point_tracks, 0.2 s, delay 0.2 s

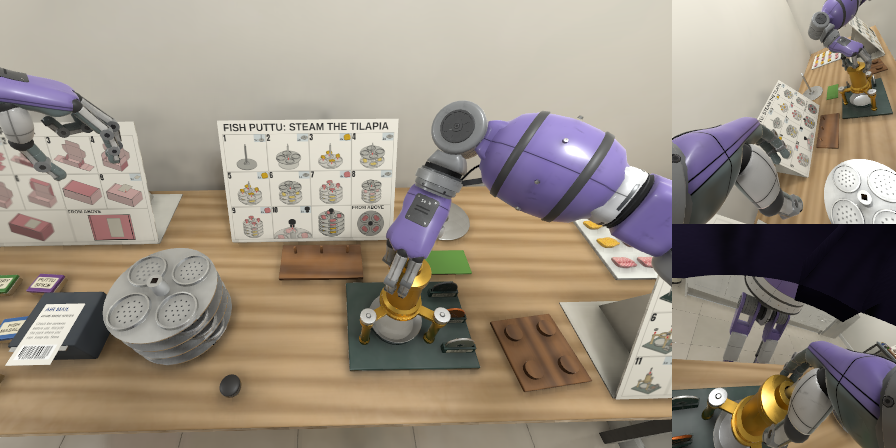R 120 75 490, -1 67 74, -58 60 -55, 68, tips 15 6 124, 24 88 126, 6 88 125, -10 40 66. L -356 -89 426, 0 67 74, -77 48 -43, 52, tips 15 -13 125, 24 -80 125, 6 -80 125, -10 -40 66. Base. Head 0 48. Camera 621, 0 -67 -74
0: (425.9, 219.1, 0.401)
1: (420.1, 251.4, 0.514)
2: (396.3, 288.5, 0.466)
3: (0.015, 0.006, 0.124)
4: (0.024, 0.088, 0.126)
5: (0.006, 0.088, 0.125)
6: (-0.010, 0.040, 0.066)
10: (16.8, 71.7, 0.336)
11: (53.9, 170.3, 0.410)
12: (111.2, 150.6, 0.441)
13: (0.015, -0.013, 0.125)
14: (0.024, -0.080, 0.125)
15: (0.006, -0.080, 0.125)
16: (-0.010, -0.040, 0.066)
base: (0.000, 0.000, 0.000)
head: (-0.001, 0.838)

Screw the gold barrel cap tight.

0: (425.2, 219.7, 0.401)
1: (420.6, 258.0, 0.506)
2: (396.8, 281.7, 0.475)
3: (0.016, 0.033, 0.121)
4: (0.023, 0.075, 0.125)
5: (0.006, 0.075, 0.123)
6: (-0.010, 0.040, 0.063)
10: (17.1, 72.1, 0.336)
11: (54.3, 170.6, 0.410)
12: (111.4, 150.9, 0.441)
14: (0.024, -0.079, 0.125)
head: (-0.001, 0.837)
